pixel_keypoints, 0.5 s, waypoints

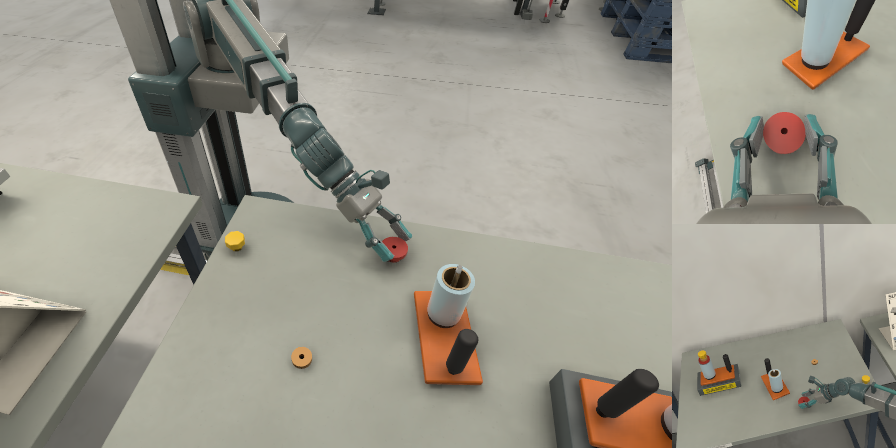R 114 40 793, 64 77 7, -63 57 -53, 52. Camera 644, 0 -68 -73

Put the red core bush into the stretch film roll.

R521447471569505469551535473
